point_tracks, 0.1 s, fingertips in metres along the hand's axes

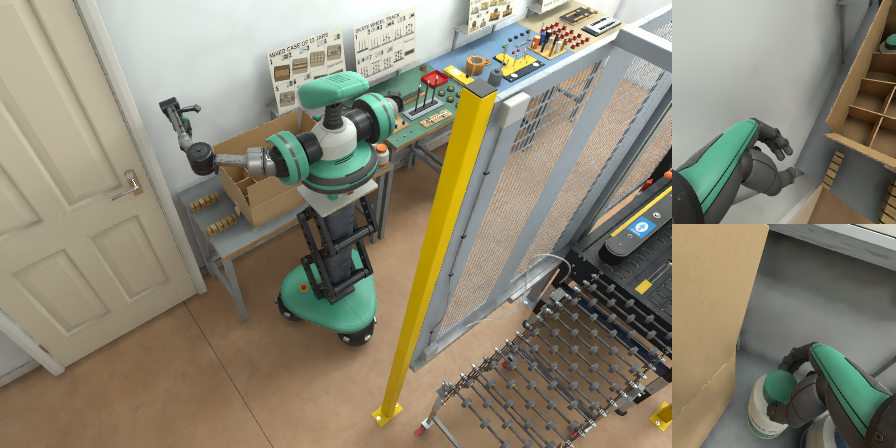R -121 -489 2525, -39 67 63, -58 -71 40, 50, tips 15 13 125, 23 78 125, 6 78 125, -10 40 64, -21 39 59. L -654 -376 2079, 2 81 59, 10 58 -81, 17, tips 15 -31 124, 24 -62 125, 6 -63 125, -10 -40 66, -21 -39 59. Base. Camera 1765, 1 -63 -78
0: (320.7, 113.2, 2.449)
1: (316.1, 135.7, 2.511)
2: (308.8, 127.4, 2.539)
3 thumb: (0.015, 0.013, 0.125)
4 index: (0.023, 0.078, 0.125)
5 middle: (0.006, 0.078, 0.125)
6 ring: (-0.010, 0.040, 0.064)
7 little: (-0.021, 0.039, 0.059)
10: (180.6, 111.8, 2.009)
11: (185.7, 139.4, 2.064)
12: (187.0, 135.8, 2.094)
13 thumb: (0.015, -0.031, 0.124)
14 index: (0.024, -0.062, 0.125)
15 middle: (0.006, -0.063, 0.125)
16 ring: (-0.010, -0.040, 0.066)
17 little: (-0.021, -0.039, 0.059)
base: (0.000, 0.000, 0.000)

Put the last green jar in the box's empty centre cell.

0: (320.7, 113.1, 2.449)
1: (315.2, 134.6, 2.514)
2: (309.6, 128.2, 2.535)
3 thumb: (0.016, 0.037, 0.120)
4 index: (0.023, 0.067, 0.124)
5 middle: (0.006, 0.066, 0.122)
6 ring: (-0.010, 0.040, 0.062)
7 little: (-0.021, 0.039, 0.056)
10: (180.6, 111.8, 2.009)
11: (185.7, 139.5, 2.064)
12: (187.0, 135.8, 2.094)
15 middle: (0.007, -0.063, 0.125)
17 little: (-0.021, -0.040, 0.059)
